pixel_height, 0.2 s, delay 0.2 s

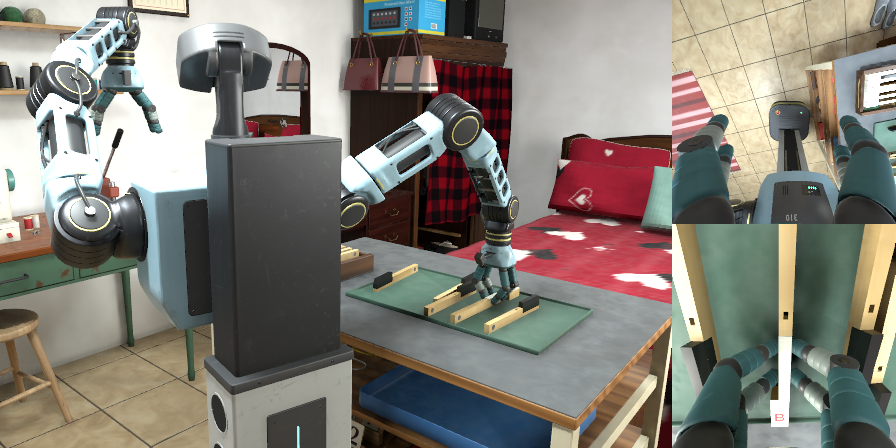R 387 495 1356, 0 100 0, -72 0 69, 7, tips 19 -10 131, 19 13 131, -19 12 131, -19 -11 131. L -463 92 1314, 0 100 0, 83 0 56, 112, tips 19 66 131, 19 -66 131, -19 -66 131, -19 66 131. Base. Camera 520, 0 23 97, 100 0 0

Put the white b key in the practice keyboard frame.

R493293031500500500493t500514493i500479490m500479490r500517491 L125127429 B500500500
